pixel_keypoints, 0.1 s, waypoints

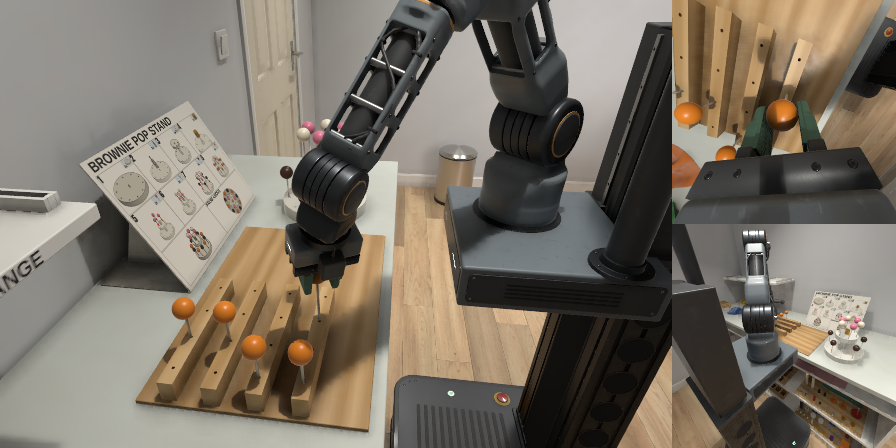R -26 81 650, -10 68 72, 94 -18 30, 32. Base. Camera 539, -1 -86 -50

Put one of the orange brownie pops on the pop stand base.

R483450517461541512489531514 B500500500
